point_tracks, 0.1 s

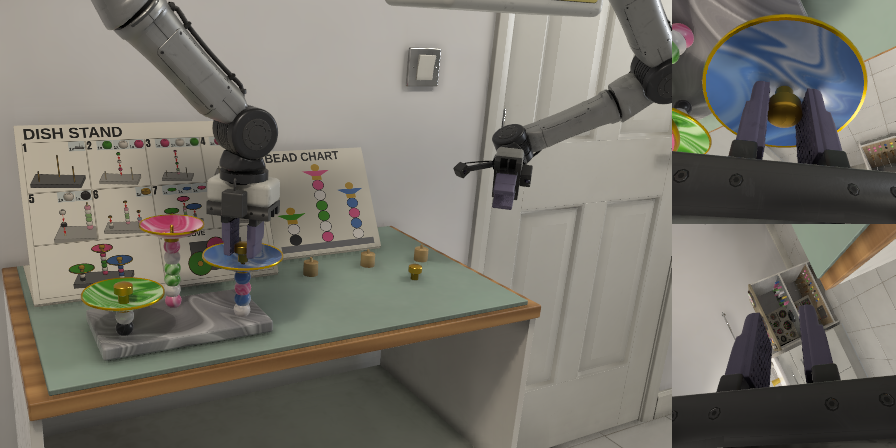R 333 -55 1386, -28 66 -70, 8 74 66, 26. L -139 32 1038, -6 95 29, 97 12 -21, 25. Base. Camera 1304, 5 -96 -29
0: (509.0, 159.8, 1.470)
1: (503.3, 186.7, 1.371)
2: (501.5, 204.3, 1.401)
10: (243.4, 165.9, 1.003)
11: (256.1, 246.7, 1.033)
12: (227.8, 242.9, 1.042)
base: (0.000, 0.000, 0.000)

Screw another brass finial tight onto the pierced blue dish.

0: (509.3, 159.8, 1.470)
1: (503.6, 186.7, 1.371)
2: (501.8, 204.3, 1.401)
10: (242.9, 166.7, 1.002)
11: (246.3, 247.2, 1.032)
12: (237.0, 243.9, 1.044)
